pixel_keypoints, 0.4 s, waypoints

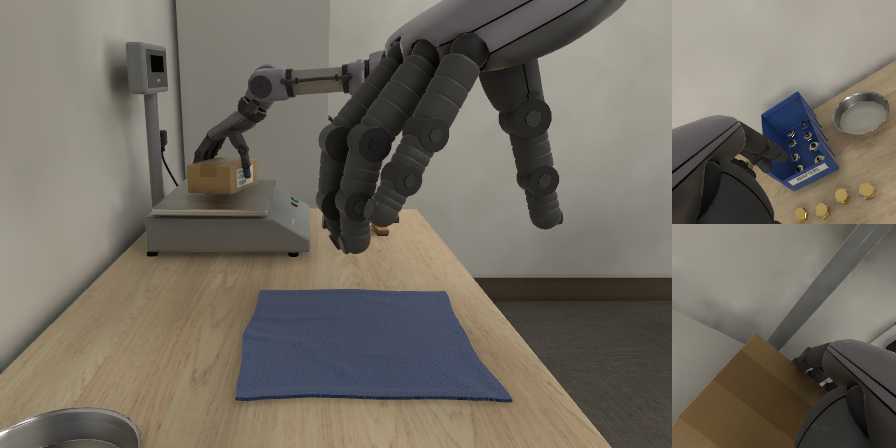R -247 -117 1193, -1 96 26, -98 -7 20, 96, tips 15 -4 124, 27 110 120, 5 107 125, -16 107 121, -41 107 100. L 60 -7 285, -2 96 27, 97 -4 22, 96, tips 15 12 123, 26 -105 124, 5 -106 125, -16 -106 122, -40 -102 103. Base. Camera 367, 2 -96 -27

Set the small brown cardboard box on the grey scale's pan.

R387344500410428502367424499t496531500i501483504m501479501r501491502l499494504 L628127500
